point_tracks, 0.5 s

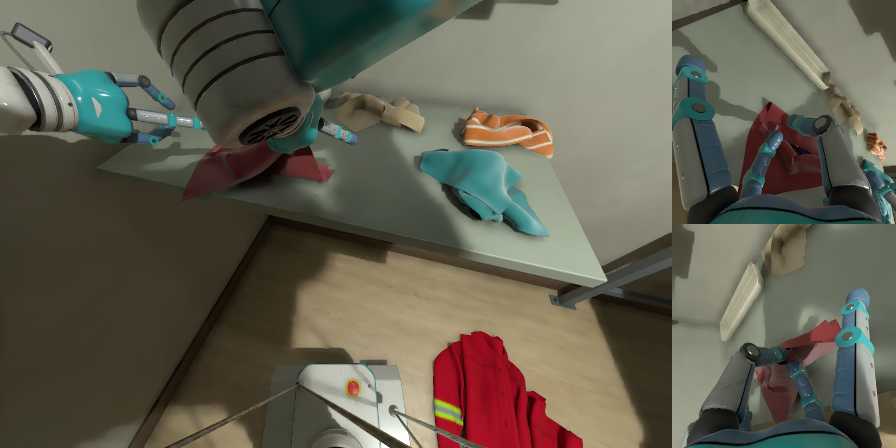R -57 -148 333, 0 -28 96, -25 93 27, 0, tips 0 -4 119, 83 0 119, 0 7 121, -81 0 120. L -276 -179 367, 30 -34 89, 18 -90 -40, 12, tips 0 14 123, 92 0 111, 0 -11 122, -95 0 110. Base. Head 0 52. Camera 1053, 0 -61 -79
0: (277.3, 104.7, 0.218)
1: (298.3, 116.2, 0.330)
2: (295.5, 130.4, 0.336)
3: (0.000, -0.004, 0.119)
4: (0.083, 0.000, 0.119)
5: (0.000, 0.007, 0.121)
6: (-0.081, 0.000, 0.120)
10: (66.4, 104.0, 0.260)
11: (165.3, 102.9, 0.361)
12: (167.7, 124.1, 0.374)
13: (0.000, 0.014, 0.123)
14: (0.092, 0.000, 0.111)
15: (0.000, -0.011, 0.122)
16: (-0.095, 0.000, 0.110)
base: (0.000, 0.000, 0.000)
head: (0.000, 0.908)

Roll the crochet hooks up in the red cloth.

0: (277.6, 104.4, 0.218)
1: (298.5, 116.0, 0.330)
2: (295.7, 130.1, 0.336)
3: (0.000, 0.015, 0.103)
4: (0.085, 0.000, 0.117)
5: (0.000, -0.025, 0.091)
6: (-0.085, 0.000, 0.117)
10: (54.2, 162.8, 0.248)
11: (152.4, 126.7, 0.336)
12: (161.7, 163.4, 0.364)
13: (0.000, 0.028, 0.124)
14: (0.096, 0.000, 0.109)
15: (0.000, -0.029, 0.123)
16: (-0.097, 0.000, 0.108)
head: (-0.002, 0.908)
